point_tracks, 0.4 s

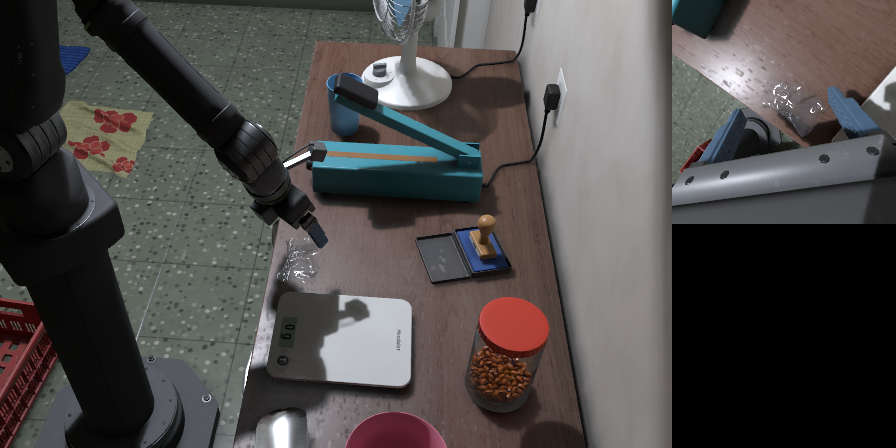R -63 0 1225, 29 47 83, 70 50 -52, 100. Camera 1759, 0 -72 -70
0: (271.8, 187.0, 1.124)
1: (274.6, 205.8, 1.256)
2: (321.9, 240.8, 1.193)

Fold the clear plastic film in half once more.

0: (284.1, 182.2, 1.135)
1: (270.0, 212.3, 1.256)
2: (328.3, 236.9, 1.209)
